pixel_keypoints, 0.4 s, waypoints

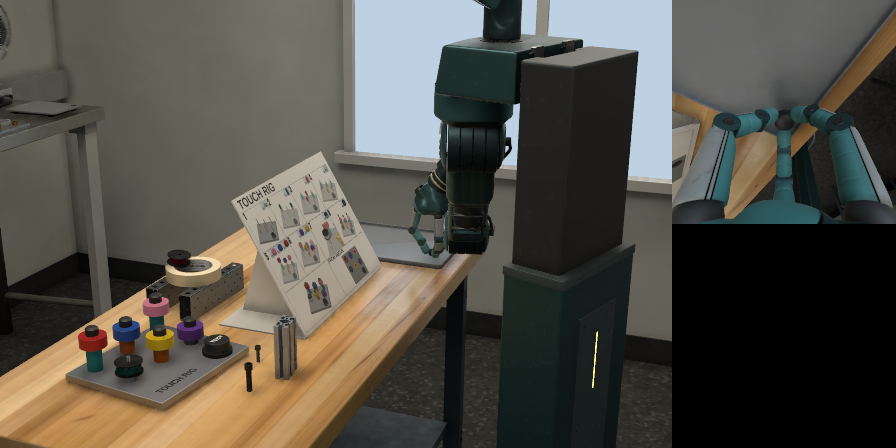R 228 58 2227, 1 95 31, 92 11 -37, 19, tips 0 -17 152, 15 9 151, -16 9 152. Base. Camera 780, -1 -95 -31

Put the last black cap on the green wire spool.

R562419439552484453562488456t500509496i488492493m513492493 B500500500
